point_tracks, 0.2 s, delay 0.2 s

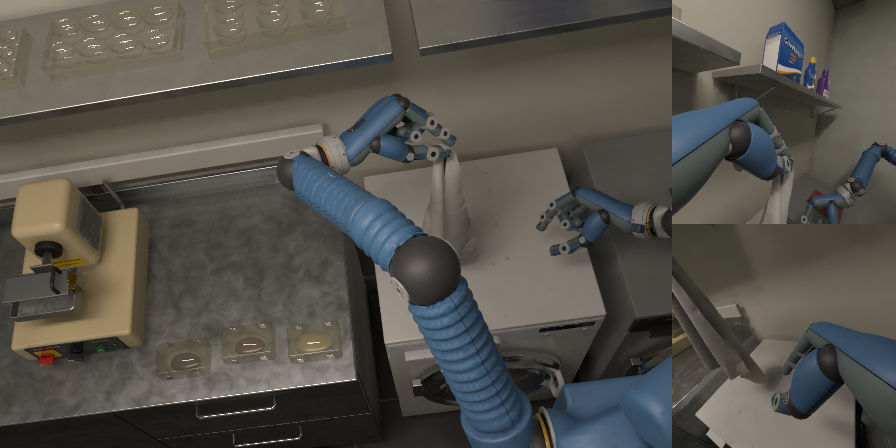R 544 30 1783, -60 56 58, -28 -82 50, 27, tips 27 38 198, 27 111 200, 11 70 119, -18 65 107. L 222 -168 1469, 90 24 36, -30 95 10, 0, tips 25 -61 199, 31 -85 201, 11 -72 101, -19 -69 90. Camera 1847, -14 -48 -86
0: (588.8, 207.8, 1.714)
1: (554.5, 242.6, 1.771)
2: (546.5, 227.3, 1.795)
3: (0.027, 0.038, 0.198)
4: (0.027, 0.111, 0.200)
5: (0.011, 0.070, 0.119)
6: (-0.018, 0.065, 0.107)
10: (391.2, 125.2, 1.425)
11: (440.0, 146.7, 1.470)
12: (442.9, 137.5, 1.468)
13: (0.025, -0.061, 0.199)
14: (0.031, -0.085, 0.201)
15: (0.011, -0.072, 0.101)
16: (-0.019, -0.069, 0.090)

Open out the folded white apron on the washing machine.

0: (560.7, 201.9, 1.775)
1: (525.7, 236.1, 1.807)
2: (517.4, 223.6, 1.827)
3: (0.027, 0.041, 0.198)
4: (0.027, 0.106, 0.200)
5: (0.011, 0.070, 0.120)
6: (-0.018, 0.065, 0.106)
10: (391.0, 124.8, 1.426)
11: (439.7, 146.4, 1.471)
12: (442.7, 137.2, 1.469)
13: (0.027, -0.072, 0.196)
14: (0.032, -0.075, 0.198)
15: (0.011, -0.071, 0.101)
16: (-0.018, -0.068, 0.090)
